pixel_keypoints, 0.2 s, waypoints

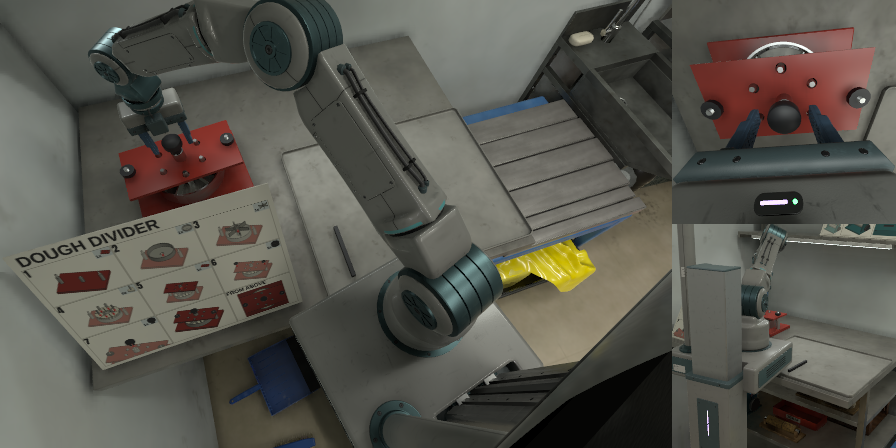R -363 -179 811, -2 43 90, 91 -36 19, 64. Base. Camera 809, 2 -43 -90

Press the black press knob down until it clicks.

R311315494314386494356365495 B500500500
